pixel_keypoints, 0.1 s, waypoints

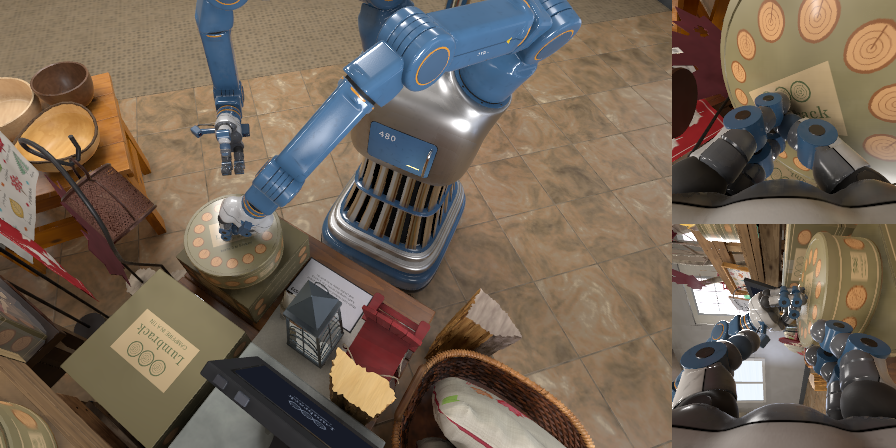R -251 -154 878, 14 86 -49, -3 50 87, 46, tips 0 -35 116, 15 34 117, -15 34 117. L -225 11 820, -57 40 72, 82 35 46, 0, tips 0 0 113, 18 -4 117, -18 -5 118. Camera 915, 2 -53 -85

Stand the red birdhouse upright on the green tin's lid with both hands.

R393346497391389501396413494t500502500i500498500m500497500 L421473508402510508394506508t500502501i497502499m503503498
